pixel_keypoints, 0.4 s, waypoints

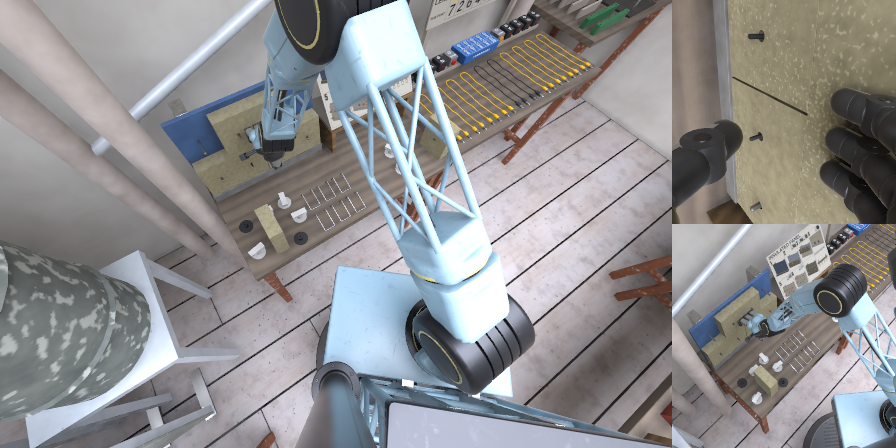R -250 -272 988, -34 -16 93, -42 -86 -30, 61, tips 0 -43 176, 30 41 179, 0 41 179, -30 41 178. Base. Camera 1015, 0 -42 -91

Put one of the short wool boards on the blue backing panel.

R450377472448405474437367476t500498500i500502499m500502499r500502500 B500500500
